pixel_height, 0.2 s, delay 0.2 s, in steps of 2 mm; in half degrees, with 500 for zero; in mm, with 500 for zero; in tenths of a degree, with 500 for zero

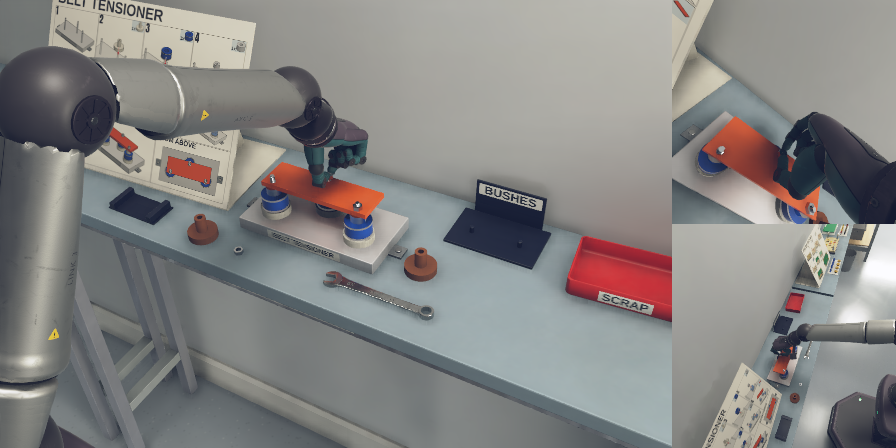R -47 681 925, -1 100 -1, 46 1 89, 2, tips 18 34 106, 18 58 108, 6 44 68, -10 41 61, -21 40 55. Base. Camera 1641, -4 64 77, 100 6 0

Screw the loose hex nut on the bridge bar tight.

R328179480500593499498t500508496i502489494m500501497r499502497l500500497 B500500500
